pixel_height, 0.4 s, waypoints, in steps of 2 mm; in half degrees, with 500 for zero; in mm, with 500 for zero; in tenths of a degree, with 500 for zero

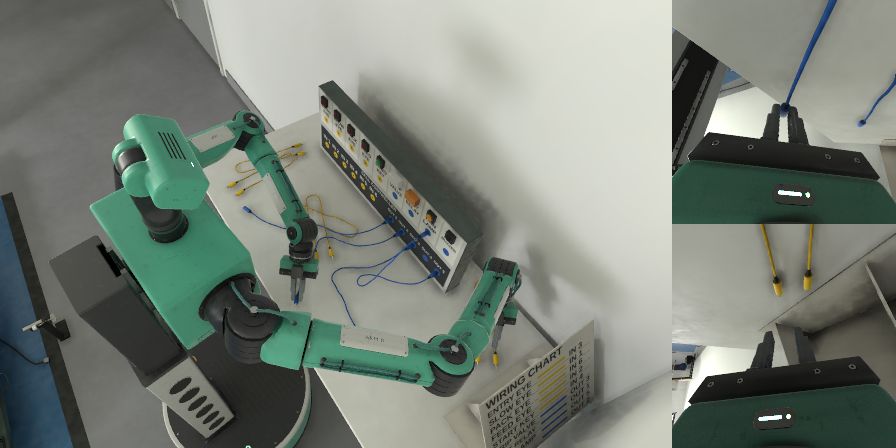R 420 1221 448, -9 77 -63, 99 0 -13, 30. L -113 1273 612, -9 76 -64, 99 0 -14, 12. Base. Camera 2127, 0 82 57, 100 0 0

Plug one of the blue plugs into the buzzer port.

R486342453 L315280481498448510488 B500500500
